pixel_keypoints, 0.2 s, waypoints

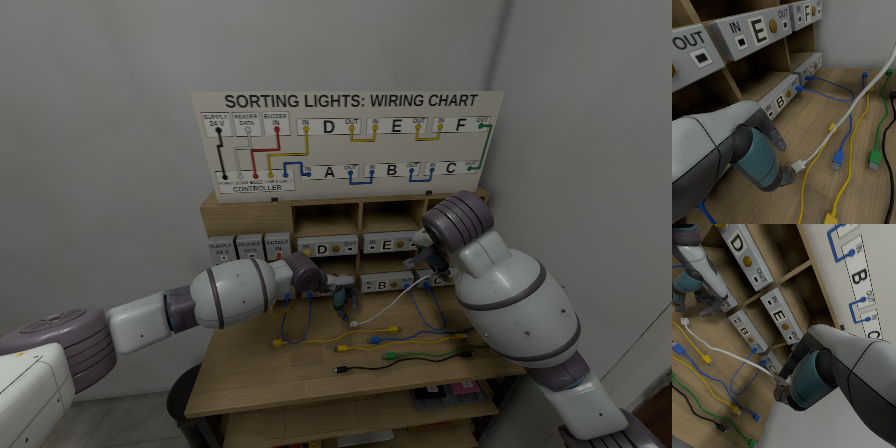R 261 115 622, 46 73 50, -19 -47 86, 4, tips 22 40 153, 25 72 155, 9 56 78. L 44 283 803, 26 91 32, -54 41 -73, 17, tips 21 -32 153, 23 -85 155, 9 -54 93. Base. Head 0 29. Camera 695, 0 -88 -48

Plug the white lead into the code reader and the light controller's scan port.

R588516500603570505600563495t501509498i501490497m500500500 L504585494511635503515627493t500494499i500505499m500500498 B500500500
